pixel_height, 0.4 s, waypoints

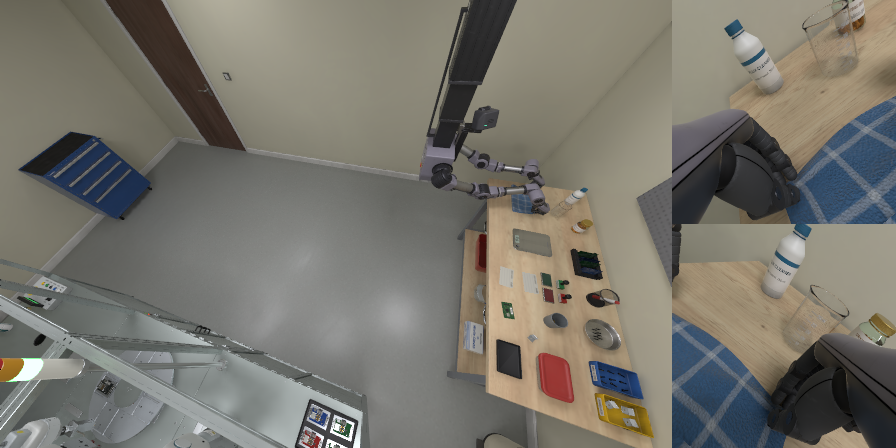R 1287 1479 925, 2 100 8, 98 0 -18, 6, tips 15 35 125, 21 56 125, 5 56 125, -11 40 66, -27 38 59. L 1350 1479 1119, -3 100 -8, -92 0 38, 4, tips 15 -36 125, 21 -56 126, 5 -54 125, -11 -53 122, -29 -52 110. Base. Camera 1594, -9 85 52, 99 11 0

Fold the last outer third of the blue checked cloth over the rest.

R533210111500500500494t500504499i499493500m500496500r500500500l500500500 L530189111500500500496t500493499i499508499m500506500r500505500l500503500 B500500500
